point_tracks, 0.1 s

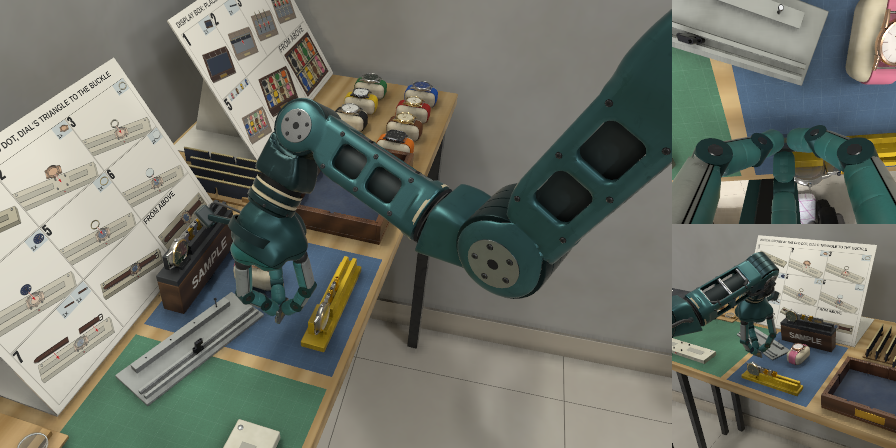R -76 103 836, 5 79 61, 80 -39 45, 6, tips 0 -9 152, 10 6 152, -11 6 152. Base. Camera 665, 0 -78 -63
0: (267.3, 230.0, 0.762)
1: (269.1, 305.5, 0.830)
2: (285.9, 296.6, 0.841)
3: (0.000, -0.009, 0.152)
4: (0.010, 0.006, 0.152)
5: (-0.011, 0.006, 0.152)
base: (0.000, 0.000, 0.000)

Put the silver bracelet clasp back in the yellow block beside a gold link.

0: (287.2, 211.6, 0.789)
1: (289.3, 285.2, 0.858)
2: (301.6, 279.0, 0.867)
3: (0.000, -0.007, 0.151)
4: (0.008, 0.007, 0.151)
5: (-0.006, 0.003, 0.149)
